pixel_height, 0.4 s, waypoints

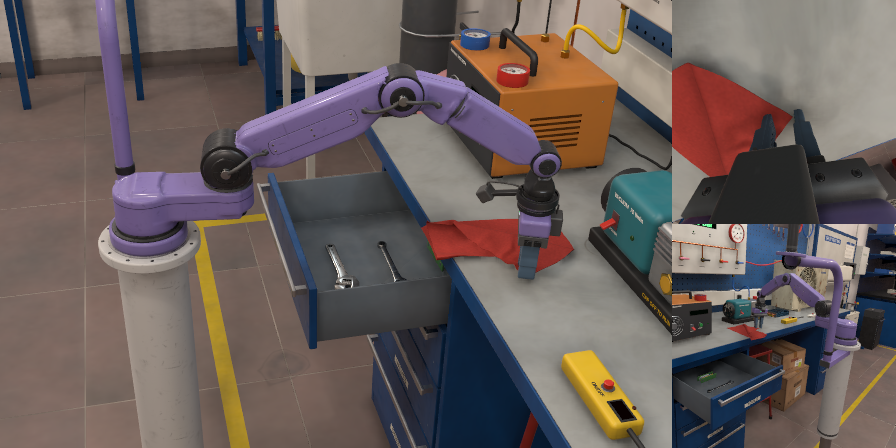R 347 884 1299, 1 100 4, -18 4 -98, 26. Camera 1136, 1 53 85, 100 -1 0

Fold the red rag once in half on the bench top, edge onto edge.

R526267248500501500474
